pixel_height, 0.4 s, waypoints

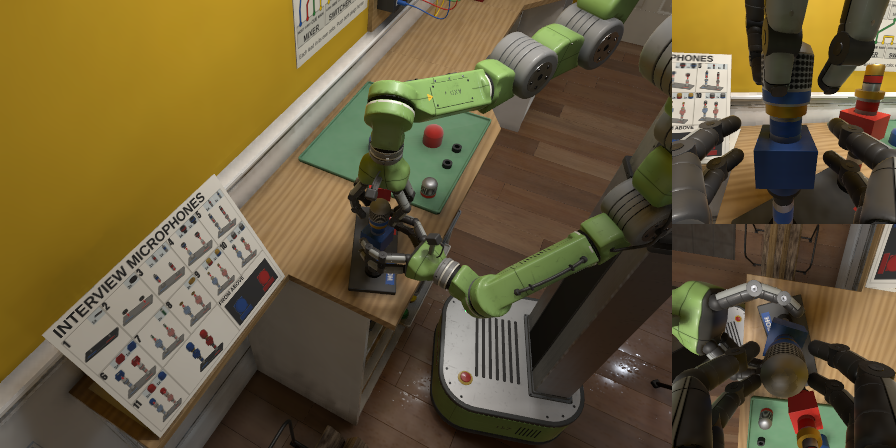R 93 720 655, 1 100 0, -94 0 33, 46, tips 19 -30 147, 18 31 146, -18 31 146, -18 -31 147. L 95 789 650, -78 0 62, 62 0 78, 84, tips 18 50 147, 18 -49 146, -18 -49 146, -18 49 146. Base. Camera 946, 0 76 65, 100 0 0

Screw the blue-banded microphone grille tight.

R379210226t500500500i500500500m500500500r500499500 L378232158500500500480t500484500i500511500m500499500r500501500 B500500500
